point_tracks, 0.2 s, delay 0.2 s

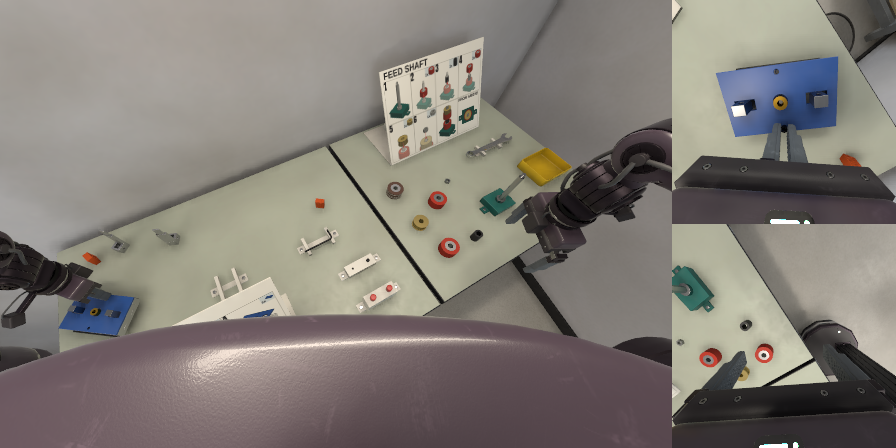R 418 43 584, 0 48 88, 1 87 -48, 110. L -604 182 668, 1 48 88, -95 -27 15, 9. Base. Camera 725, 0 -48 -88
0: (561.2, 214.7, 0.479)
1: (510.8, 217.1, 0.616)
2: (531.3, 269.8, 0.553)
10: (56.2, 280.2, 0.563)
11: (95.9, 292.0, 0.670)
12: (105.0, 295.4, 0.666)
base: (0.000, 0.000, 0.000)

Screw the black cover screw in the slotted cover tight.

0: (561.2, 214.7, 0.479)
1: (510.8, 217.0, 0.616)
2: (531.3, 269.7, 0.553)
10: (56.2, 280.4, 0.563)
11: (99.8, 290.4, 0.672)
12: (99.9, 297.5, 0.664)
